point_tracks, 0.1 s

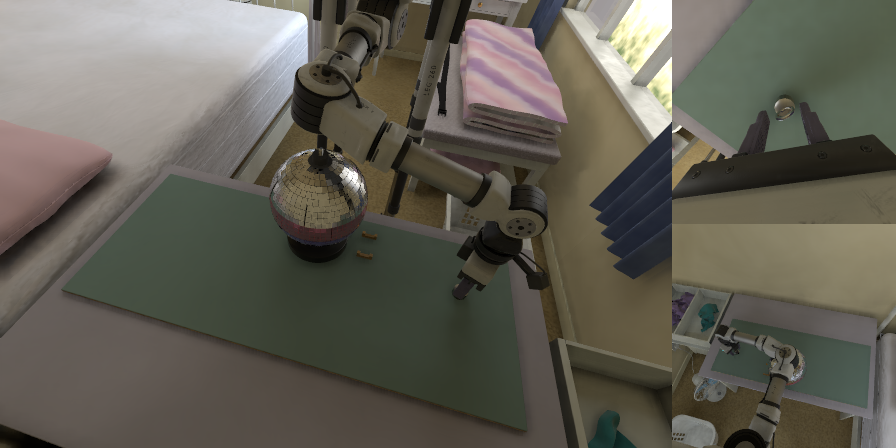R 268 124 646, -7 64 77, -63 57 -53, 43. Base. Camera 604, 7 -64 -76
0: (490.1, 249.6, 0.555)
1: (470.3, 272.9, 0.663)
2: (457.8, 293.5, 0.630)
base: (0.000, 0.000, 0.000)

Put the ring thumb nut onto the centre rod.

0: (486.8, 253.6, 0.565)
1: (467.8, 275.9, 0.674)
2: (455.4, 296.3, 0.640)
